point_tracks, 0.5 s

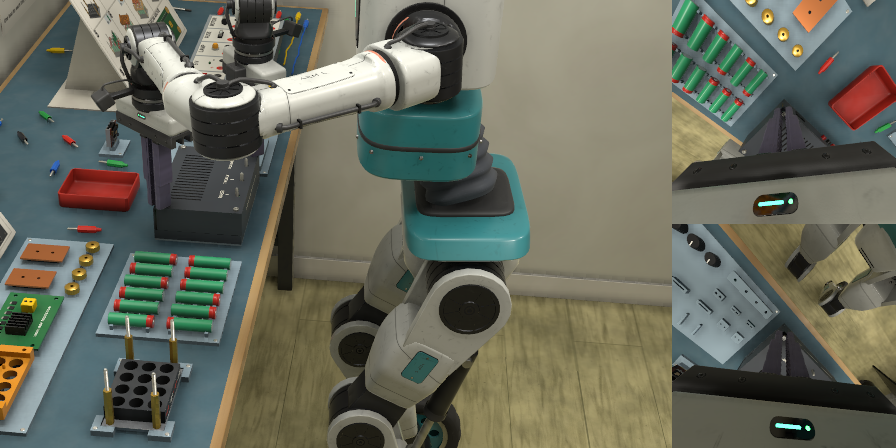R -141 -133 1922, -4 85 53, 57 45 -68, 8. L -278 -41 1765, -3 85 52, -74 -37 56, 8. Base. Camera 984, 4 -85 -53
0: (252.9, 81.6, 1.858)
1: (248.7, 142.2, 1.931)
2: (257.2, 148.8, 1.912)
10: (154.2, 128.9, 1.702)
11: (152.6, 193.9, 1.773)
12: (164.1, 200.2, 1.757)
base: (0.000, 0.000, 0.000)

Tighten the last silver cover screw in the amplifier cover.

0: (252.5, 81.6, 1.858)
1: (255.7, 143.4, 1.929)
2: (249.2, 147.9, 1.914)
10: (154.5, 128.9, 1.702)
11: (161.0, 194.0, 1.773)
12: (155.7, 200.0, 1.757)
